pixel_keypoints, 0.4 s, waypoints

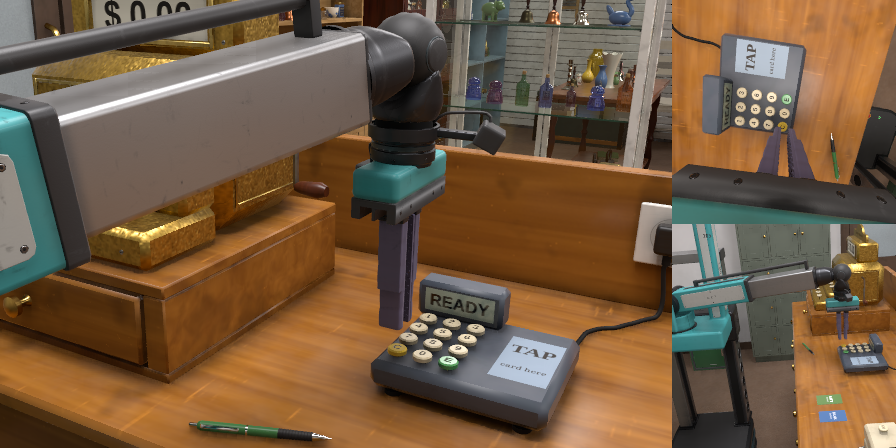R 63 93 766, -1 95 31, -48 26 -84, 13. Camera 413, 2 -95 -30

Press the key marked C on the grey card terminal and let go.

R546368437562524480519569397
